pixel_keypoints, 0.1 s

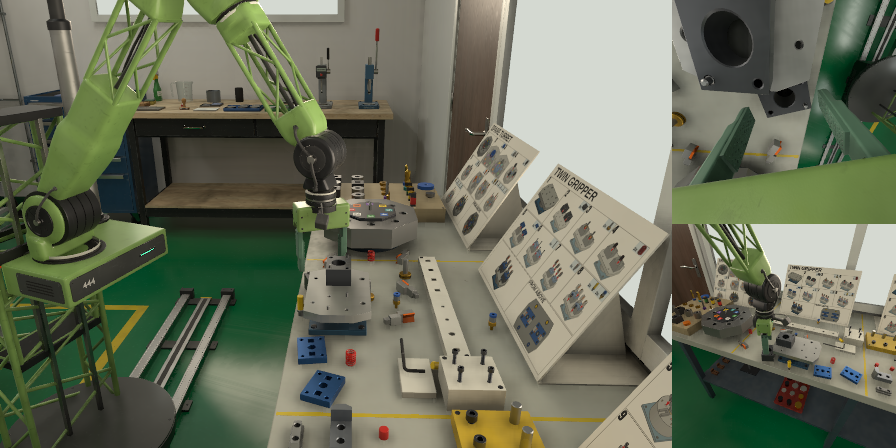R -31 86 1111, 0 94 35, -95 11 -28, 80. Camera 535, 0 -94 -35

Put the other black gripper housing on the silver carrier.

R484481501506554501463563500
